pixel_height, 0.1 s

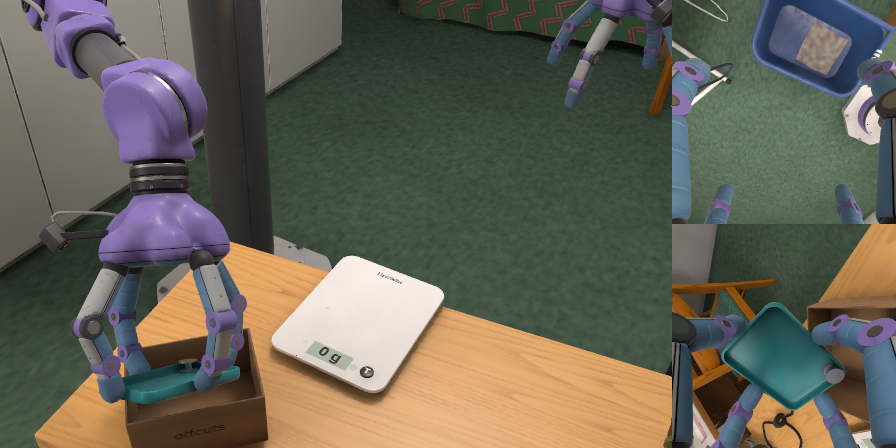R -161 533 454, 8 79 -61, 64 43 64, 114, tips 0 -67 178, 54 0 178, 0 67 178, -50 0 178. L 446 446 981, 0 100 0, -77 0 -64, 195, tips 0 110 179, 110 0 179, 0 -110 179, -110 0 179. Camera 679, 1 60 80, 100 -1 0

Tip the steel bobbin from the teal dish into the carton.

R170366147494501500485t500513498i488499497m498482497r516502496 L613076232
